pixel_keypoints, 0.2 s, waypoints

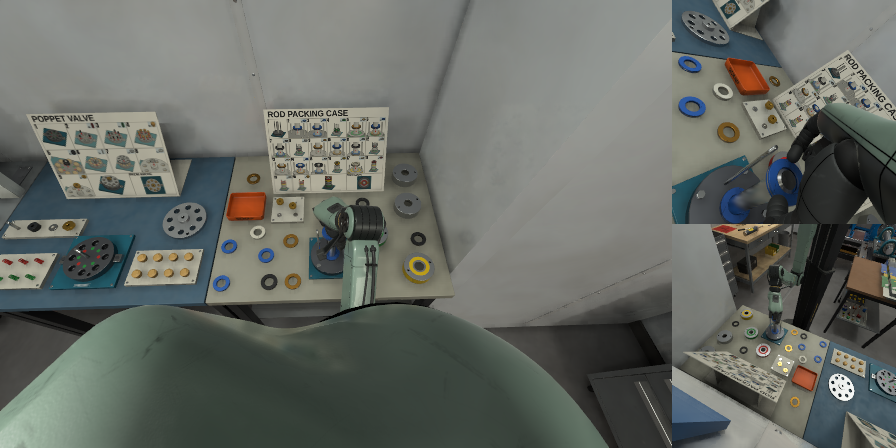R -15 26 829, 6 47 88, -53 -73 43, 28, tips 22 24 129, 22 88 131, 8 54 76, -14 52 67. Base. Head 34 58. Camera 880, 0 -53 -85

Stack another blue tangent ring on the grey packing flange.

R495479517496521514491509506t501515494i502485494m500500500r500500500 B500500499 E499500
